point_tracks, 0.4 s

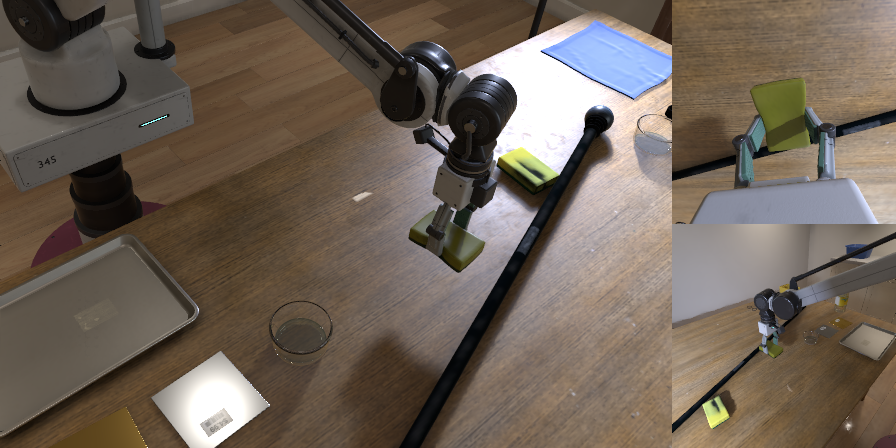R 180 20 1024, -6 69 72, 69 -49 53, 55. Base. Camera 829, 6 -70 -72
0: (461.8, 180.5, 0.937)
1: (432.4, 247.5, 1.004)
2: (460.0, 223.9, 1.044)
base: (0.000, 0.000, 0.000)

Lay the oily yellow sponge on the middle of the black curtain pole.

0: (497.3, 234.1, 0.874)
1: (467.4, 304.4, 0.937)
2: (488.2, 273.0, 0.982)
